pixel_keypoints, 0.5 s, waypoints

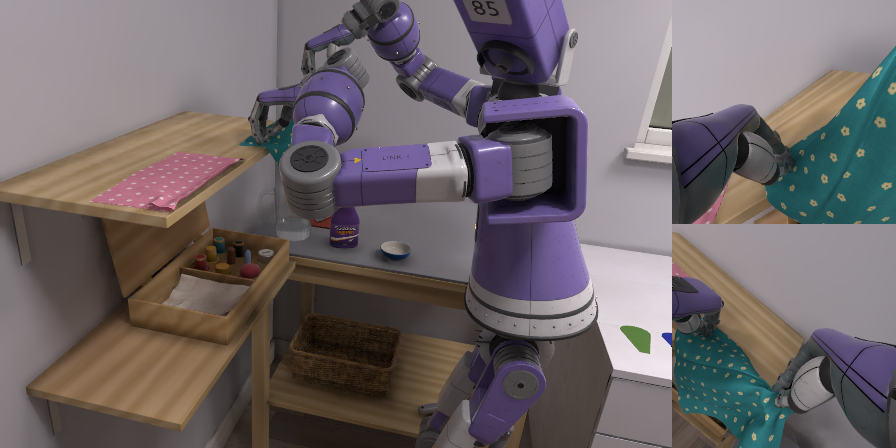R -43 -316 1243, -16 90 40, -98 -19 2, 0, tips 12 38 125, 21 49 125, 5 52 126, -12 42 119. L -146 -180 1136, -39 81 44, 89 45 -5, 0, tips 14 -49 122, 21 -53 126, 5 -51 124, -13 -47 122. Base. Camera 676, 6 -92 -40

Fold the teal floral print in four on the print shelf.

R488197485485283485476280484t508539479i498478489m500487493r500500500 L449290500433373500425367500t506472483i498521490m500509495r500500500
